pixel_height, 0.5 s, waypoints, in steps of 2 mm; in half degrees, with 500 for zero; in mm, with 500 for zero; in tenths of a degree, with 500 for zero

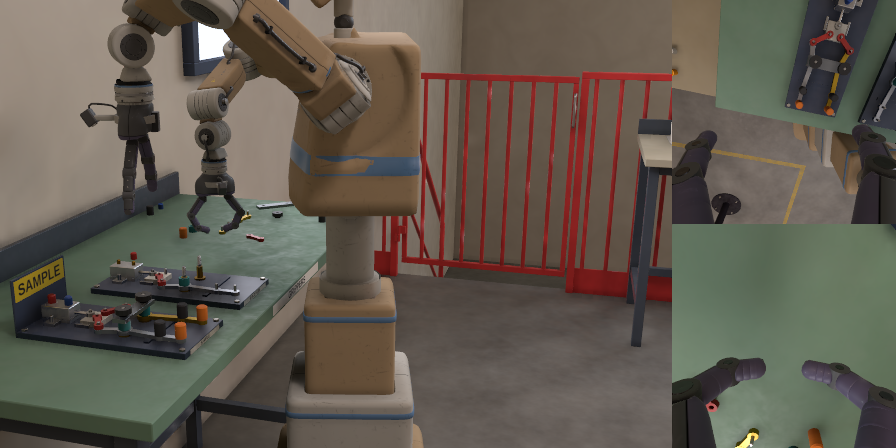R -284 560 1903, 0 100 0, -95 -1 -32, 30, tips 0 -24 130, 0 23 130. L -315 320 1310, 0 100 0, 3 0 100, 126, tips 0 75 146, 0 -74 147. Base. Camera 1472, 0 27 96, 100 0 0

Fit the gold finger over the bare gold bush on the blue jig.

R230218446501548500501t500499500i500500500 L141193576500500500500 B500500500
